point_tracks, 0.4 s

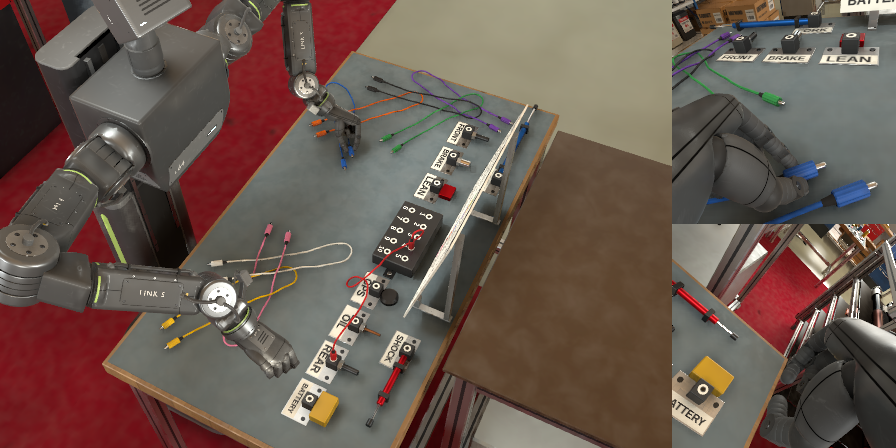R -106 250 1320, 3 62 78, 88 35 -31, 5, tips 15 26 91, 15 52 92, 5 37 62, -8 34 56, -18 32 50. L 39 -198 1897, 13 92 37, -98 18 -10, 3, tips 13 -27 105, 13 -48 106, 6 -37 56, -9 -35 50, -18 -34 46. Base. Camera 1381, -3 -63 -78
0: (269.2, 328.5, 1.226)
1: (269.7, 359.9, 1.324)
2: (281.9, 365.7, 1.316)
3: (0.015, 0.026, 0.091)
4: (0.015, 0.052, 0.092)
5: (0.005, 0.037, 0.062)
6: (-0.008, 0.034, 0.056)
7: (-0.018, 0.032, 0.050)
10: (344.2, 100.4, 1.852)
11: (345.9, 146.9, 1.895)
12: (354.6, 145.4, 1.898)
13: (0.013, -0.027, 0.105)
14: (0.013, -0.048, 0.106)
15: (0.006, -0.037, 0.056)
16: (-0.009, -0.035, 0.050)
17: (-0.018, -0.034, 0.046)
base: (0.000, 0.000, 0.000)

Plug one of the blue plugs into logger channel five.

0: (269.3, 328.5, 1.226)
1: (269.9, 360.0, 1.324)
2: (281.9, 365.7, 1.316)
4: (0.015, 0.053, 0.091)
6: (-0.009, 0.034, 0.055)
10: (333.7, 97.3, 1.872)
11: (337.4, 143.1, 1.916)
12: (344.8, 141.5, 1.919)
13: (0.014, -0.032, 0.104)
14: (0.014, -0.041, 0.104)
16: (-0.009, -0.035, 0.051)
